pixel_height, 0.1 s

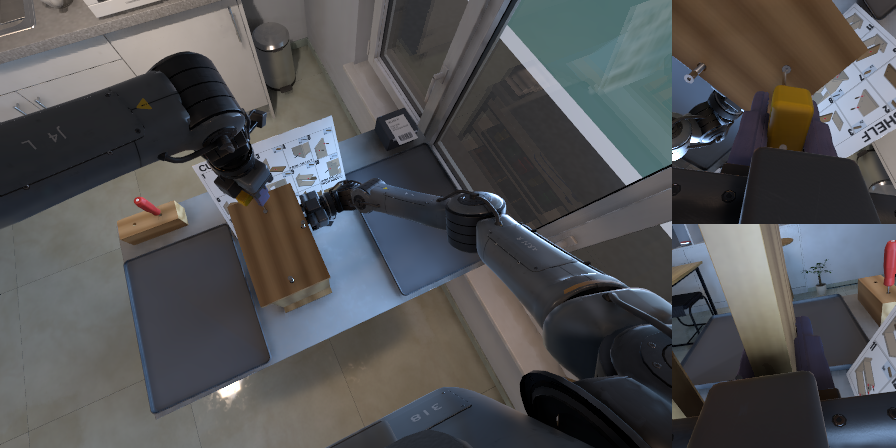R -150 742 258, -92 0 -40, -40 0 92, 20. L -164 537 251, 0 100 0, -85 0 53, 26. Base. Camera 963, 0 94 33, 100 0 0

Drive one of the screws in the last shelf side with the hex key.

R280223221500499500480 L255193426500447500474 B500500500
